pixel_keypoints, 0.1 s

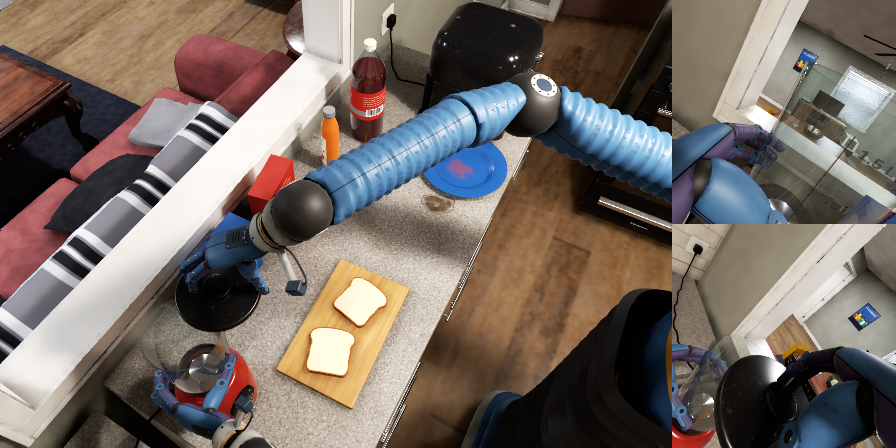R -177 108 872, -15 57 81, -99 -6 -15, 94, tips 15 -13 143, 24 96 142, 6 97 142, -9 36 58. L -260 271 983, -15 -61 78, 99 -14 8, 116, tips 15 19 141, 23 -115 140, 6 -113 141, -11 -109 138. Camera 1187, -2 -57 -82

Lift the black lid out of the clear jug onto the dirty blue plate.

R426508524452569519395562527t501521504i499489500m500488499r500500500 L361792500397699500333716501t501481504i500512502m500508501r500504501
